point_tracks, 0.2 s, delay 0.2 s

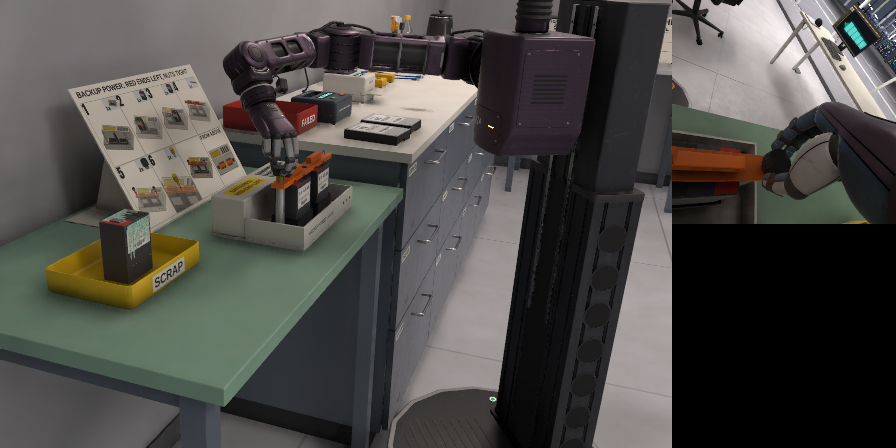R -100 -102 1211, -3 94 35, 63 29 -72, 23, tips 12 19 105, 20 55 106, 5 56 106, -9 34 56, -17 33 50. Base. Camera 484, 4 -93 -35
0: (280.4, 100.4, 1.169)
1: (273.4, 163.9, 1.227)
2: (287.1, 169.4, 1.196)
3: (0.012, 0.019, 0.105)
4: (0.020, 0.055, 0.106)
5: (0.005, 0.056, 0.106)
6: (-0.009, 0.034, 0.056)
7: (-0.017, 0.033, 0.050)
base: (0.000, 0.000, 0.000)

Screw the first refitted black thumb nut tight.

0: (280.1, 100.8, 1.169)
1: (279.8, 164.9, 1.224)
2: (279.4, 168.8, 1.200)
3: (0.016, 0.049, 0.093)
4: (0.017, 0.040, 0.100)
5: (0.005, 0.043, 0.099)
6: (-0.009, 0.034, 0.052)
7: (-0.017, 0.033, 0.048)
